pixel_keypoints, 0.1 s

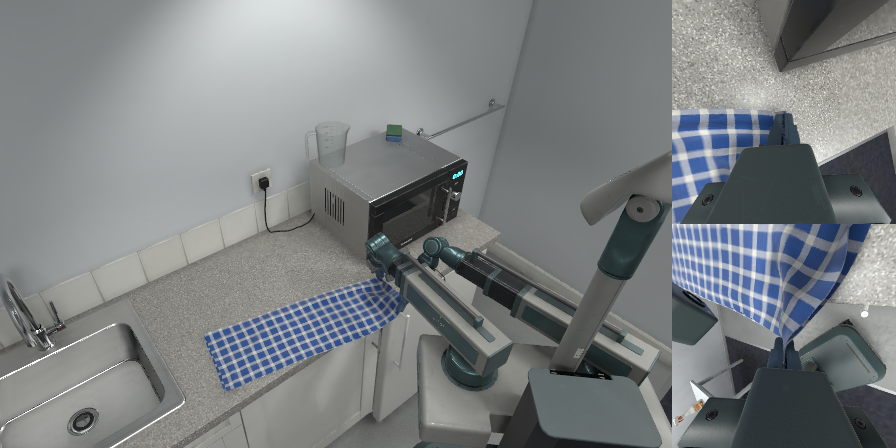R 214 276 1501, -43 86 29, 71 12 70, 3. L 159 186 1642, 11 50 86, 88 -46 15, 2. Camera 2107, 0 -78 -62

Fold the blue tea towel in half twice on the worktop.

R581578500562623502564623498 L539555492543571495540573496
